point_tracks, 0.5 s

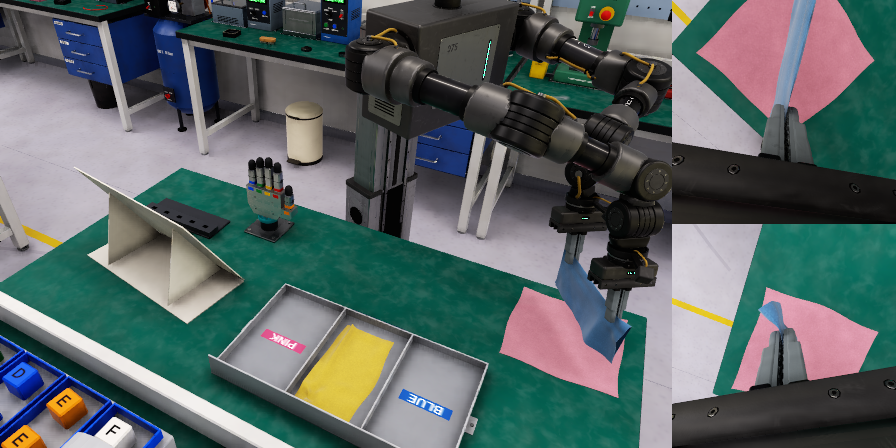R 558 183 1032, 1 93 36, -100 5 -9, 2. L 541 78 1175, 1 93 37, -99 5 -9, 2. Base. Camera 924, 1 -81 -59
0: (623.9, 260.1, 0.988)
1: (617.7, 313.8, 1.032)
2: (607.2, 314.4, 1.031)
10: (579.6, 207.6, 1.131)
11: (566.3, 257.2, 1.174)
12: (575.6, 256.6, 1.176)
base: (0.000, 0.000, 0.000)

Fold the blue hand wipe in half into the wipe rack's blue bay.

0: (622.0, 259.8, 0.987)
1: (615.9, 313.6, 1.031)
2: (605.6, 314.3, 1.030)
10: (578.3, 207.0, 1.131)
11: (565.1, 256.7, 1.173)
12: (574.5, 256.2, 1.175)
base: (0.052, -0.007, -0.281)
